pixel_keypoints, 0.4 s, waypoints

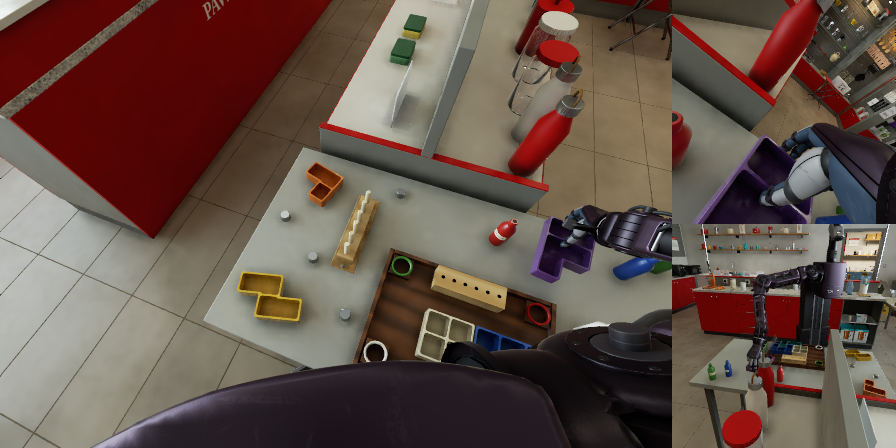R 518 21 687, 1 48 88, 49 -77 41, 45, tips 14 12 107, 21 69 106, 2 69 106, -8 34 56, -18 33 50. Base. Camera 700, 0 -48 -88

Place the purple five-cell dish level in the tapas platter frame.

R751479436716539446706507445t502533493i499484498m500484496l500500500
